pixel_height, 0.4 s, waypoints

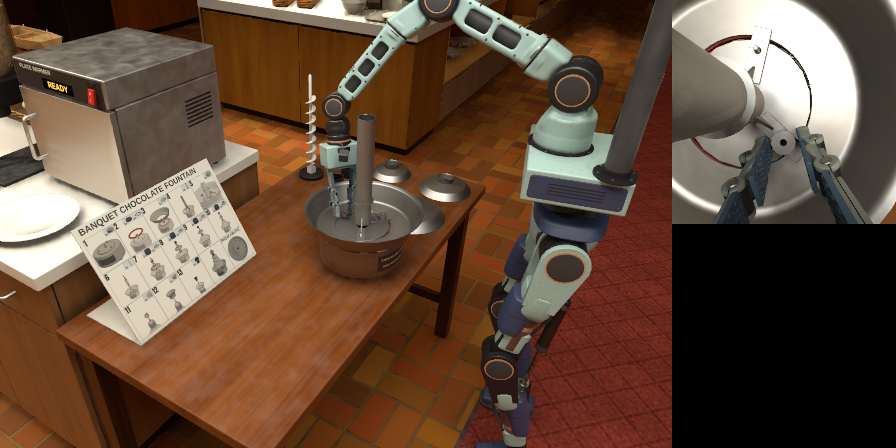R 31 785 1292, 8 97 -22, -92 -1 -38, 31. Base. Camera 923, 1 54 84, 100 -1 0

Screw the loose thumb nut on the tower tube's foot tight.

R342207139501442500500
